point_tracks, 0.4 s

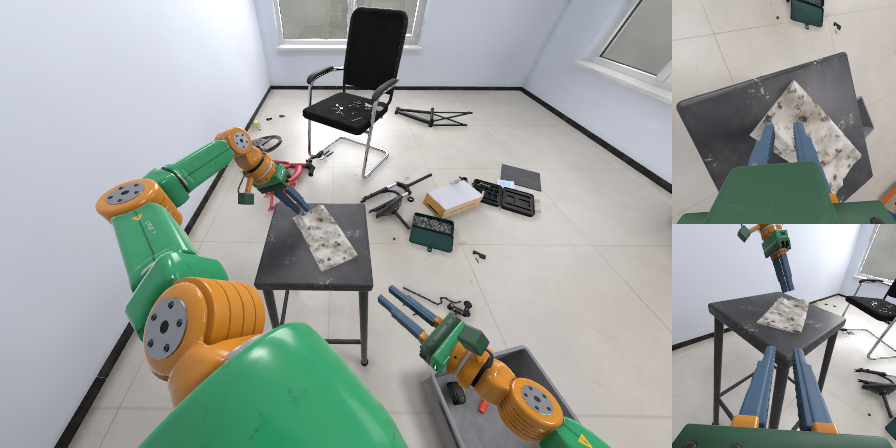R 105 143 441, -60 -40 69, 77 -51 38, 20. L -94 -43 605, 47 51 72, 87 -11 -49, 22. Head 46 49. Camera 1121, 0 -66 -75
0: (445.9, 342.6, 0.359)
1: (381.4, 302.2, 0.434)
2: (395.2, 289.4, 0.449)
10: (269.8, 178.0, 0.519)
11: (306.3, 205.9, 0.595)
12: (294.1, 208.2, 0.615)
head: (0.798, 0.849)

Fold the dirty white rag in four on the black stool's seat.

0: (456.4, 347.4, 0.353)
1: (388.7, 306.0, 0.426)
2: (402.2, 293.3, 0.443)
10: (283.4, 169.4, 0.524)
11: (309.8, 206.1, 0.599)
12: (298.2, 202.8, 0.623)
